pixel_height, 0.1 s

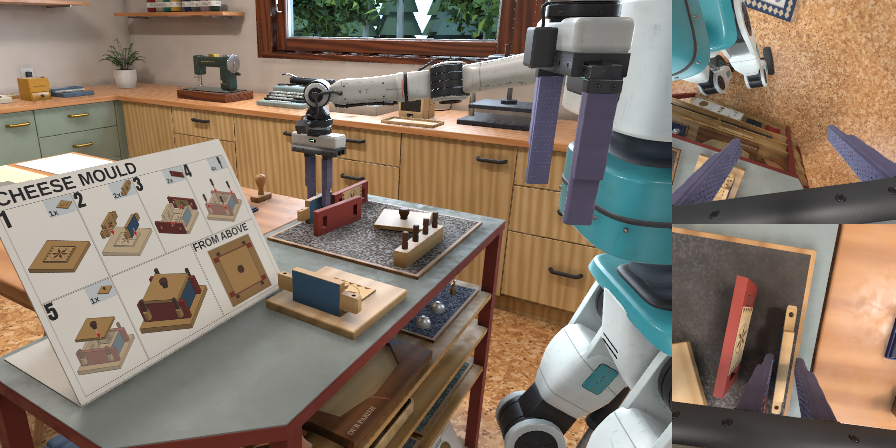R -41 404 1290, 0 100 0, -84 0 54, 32. L 228 157 537, 0 100 0, -8 0 -100, 128. Base. Camera 462, 0 34 94, 100 0 0

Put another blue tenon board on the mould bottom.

R318200055500500500500 L555189305 B500500500
